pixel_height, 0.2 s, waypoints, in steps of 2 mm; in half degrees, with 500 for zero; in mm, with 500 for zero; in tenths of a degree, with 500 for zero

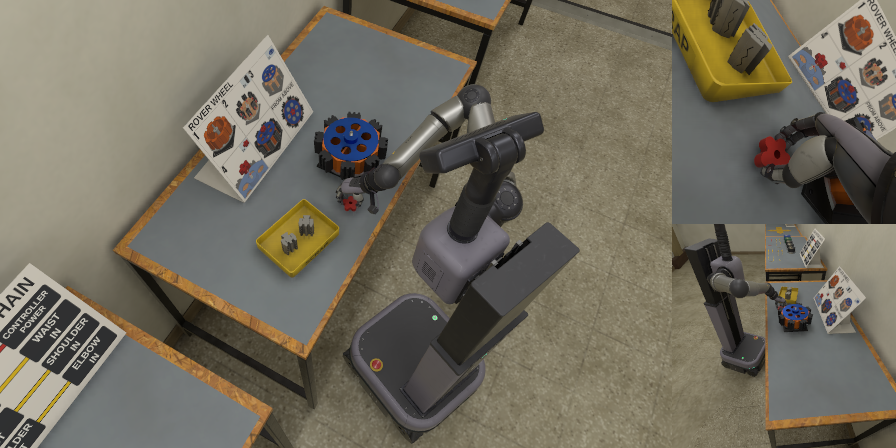R 50 1281 809, 0 100 0, -92 0 40, 32, tips 13 16 105, 20 61 106, 4 59 105, -8 34 48. Base. Camera 2104, 1 87 50, 100 -1 0

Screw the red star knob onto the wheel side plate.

R348195430500499500485t502526493i498486497m500488495r499501499 B500500500
